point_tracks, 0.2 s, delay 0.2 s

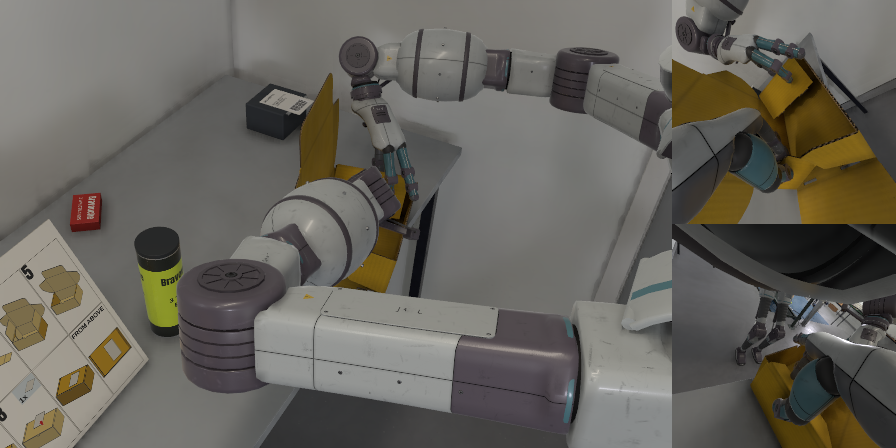R 103 -100 1535, -2 80 60, 33 57 -75, 84, tips 21 35 153, 37 174 124, 6 104 156. L -13 46 1384, -39 69 60, -3 65 -76, 0, tips 23 -48 153, 29 -66 154, 9 -63 153. Base. Camera 1810, 4 -76 -65
0: (387.0, 126.4, 1.463)
1: (374.5, 163.5, 1.574)
2: (392.9, 188.9, 1.496)
3: (0.021, 0.035, 0.153)
4: (0.037, 0.174, 0.124)
5: (0.006, 0.104, 0.156)
10: (354.0, 202.5, 1.311)
11: (328.2, 250.4, 1.376)
12: (328.6, 243.4, 1.391)
13: (0.023, -0.048, 0.153)
14: (0.029, -0.066, 0.154)
15: (0.009, -0.063, 0.153)
base: (0.000, 0.000, 0.000)

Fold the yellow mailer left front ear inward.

0: (390.1, 138.2, 1.466)
1: (374.9, 169.2, 1.583)
2: (393.3, 198.7, 1.513)
3: (0.022, 0.035, 0.153)
5: (0.006, 0.102, 0.156)
10: (354.2, 203.2, 1.311)
11: (328.0, 250.7, 1.376)
12: (328.4, 243.7, 1.392)
13: (0.028, -0.084, 0.136)
14: (0.029, -0.042, 0.143)
15: (0.007, -0.050, 0.145)
